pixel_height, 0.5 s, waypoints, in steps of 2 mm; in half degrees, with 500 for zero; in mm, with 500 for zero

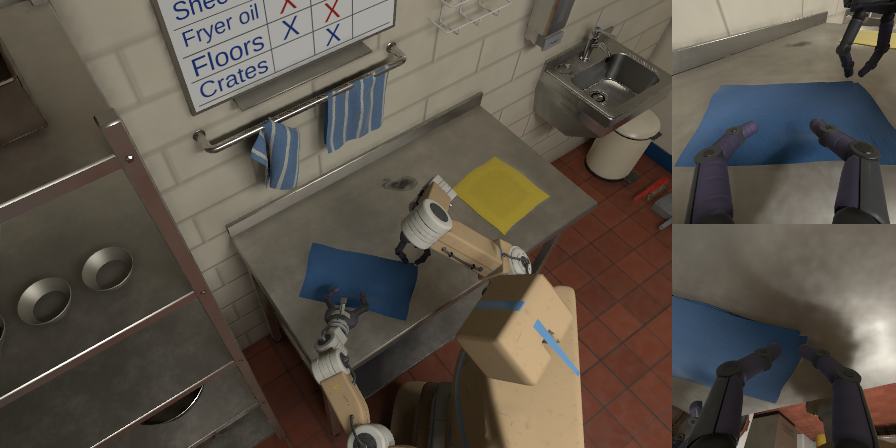R 182 1380 799, -10 98 -17, 99 10 -3, 18, tips 0 -10 146, 0 24 147. L -6 1364 681, 21 42 88, 97 0 -23, 60, tips 0 38 146, 0 -38 147. Camera 2299, -3 83 56, 100 3 0

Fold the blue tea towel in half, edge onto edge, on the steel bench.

R409270452500520493499t500500500i500500500 L348292467500500500499t500500500i500500500
